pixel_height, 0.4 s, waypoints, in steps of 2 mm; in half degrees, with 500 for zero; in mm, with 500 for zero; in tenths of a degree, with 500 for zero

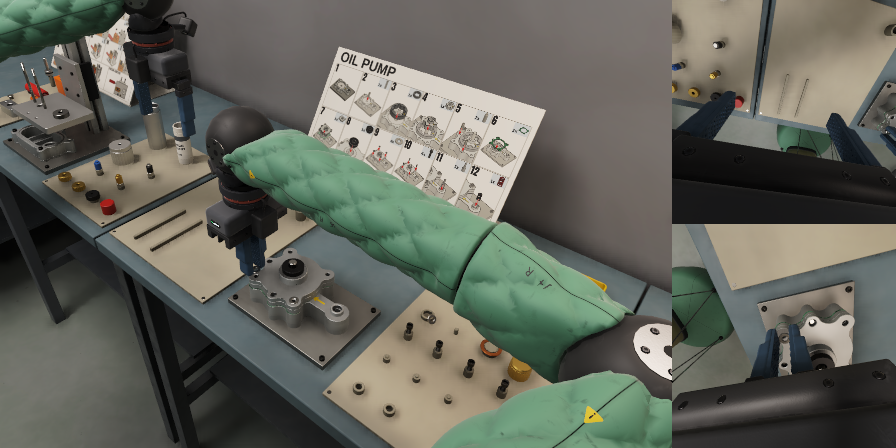R -113 529 588, 0 100 0, 64 0 77, 14. L -281 406 818, -1 100 0, 77 0 -64, 110. Base. Camera 1388, 2 61 79, 100 -3 0

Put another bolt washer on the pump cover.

R251263428500500500498 L165116491500500500500 B500500500
